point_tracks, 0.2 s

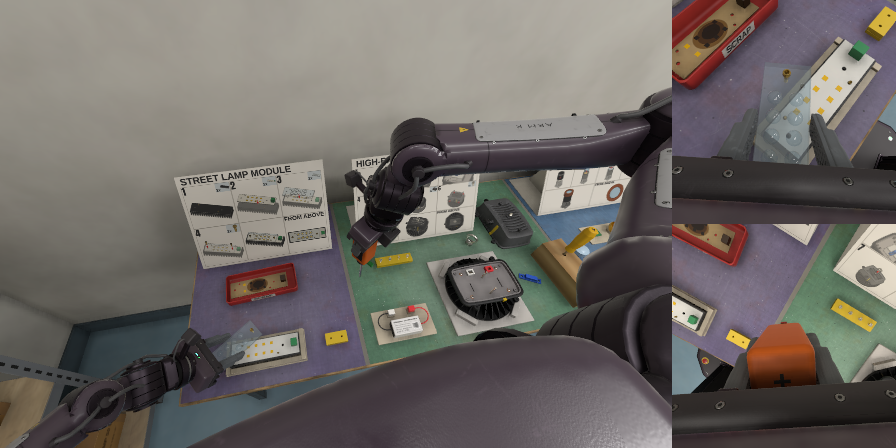R 63 44 629, -16 46 87, 70 -56 43, 42. L -259 305 699, 46 5 89, 73 56 -41, 51. Base. Head -22 53. Camera 817, 0 -60 -80
0: (379.1, 216.7, 0.525)
1: (353.6, 250.9, 0.616)
2: (371.9, 234.4, 0.643)
10: (185.9, 365.1, 0.592)
11: (239.2, 356.7, 0.685)
12: (222.7, 335.7, 0.713)
base: (0.000, 0.000, 0.000)
head: (-0.384, 0.925)

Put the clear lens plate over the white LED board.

0: (379.2, 216.4, 0.524)
1: (355.3, 249.3, 0.617)
2: (370.6, 235.5, 0.640)
10: (190.6, 360.1, 0.599)
11: (242.9, 357.3, 0.684)
12: (231.2, 335.1, 0.715)
head: (-0.382, 0.923)
